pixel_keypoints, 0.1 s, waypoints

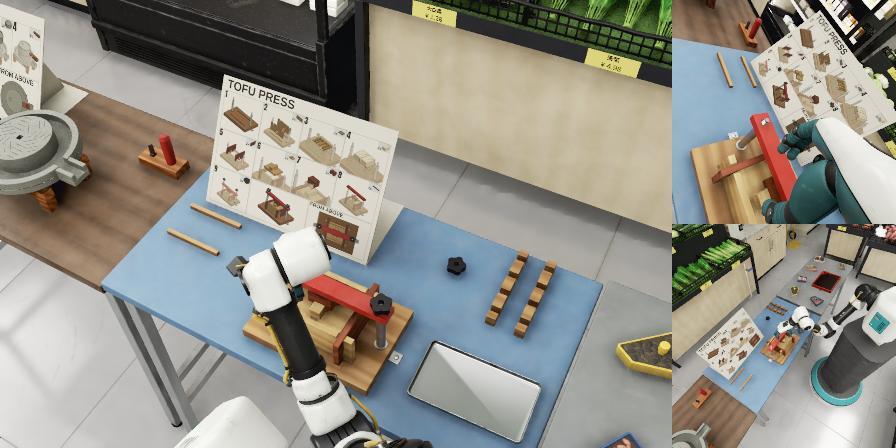R -71 97 1271, 4 65 76, -16 -75 65, 56, tips 14 11 124, 24 82 125, 6 82 125, -10 40 66, -22 39 59. Base. Camera 1228, -4 -65 -76

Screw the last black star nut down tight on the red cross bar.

R475505513481595512479544512t500499500i501500500m500500500r500500500l500500499 B500500500
